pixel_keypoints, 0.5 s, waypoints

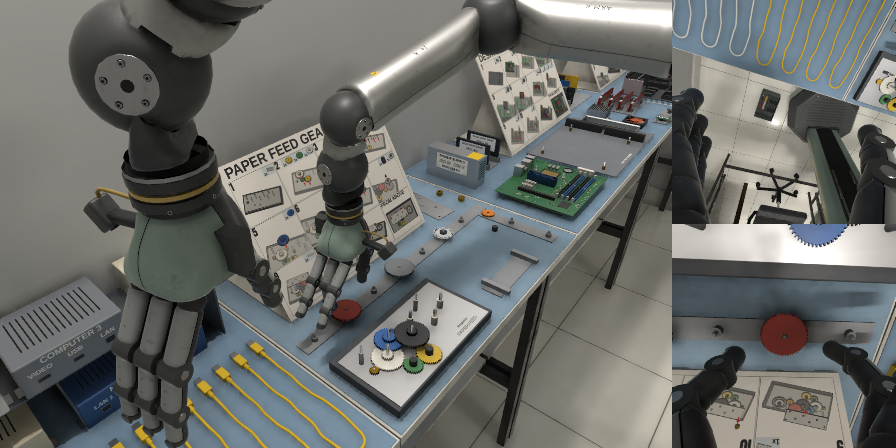R 20 112 845, 5 84 53, -59 45 -67, 67, tips 0 -43 145, 23 102 129, 0 41 146, -23 99 132. L -99 104 410, 5 83 55, 49 -50 71, 126, tips 0 76 145, 23 -74 147, 0 -74 147, -23 -74 147. Base. Camera 1426, -5 -83 -55

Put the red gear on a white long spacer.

R506542534523602533493645531t500500500i500500500m500500500r500504496 L352506501434604500317782500 B500500500
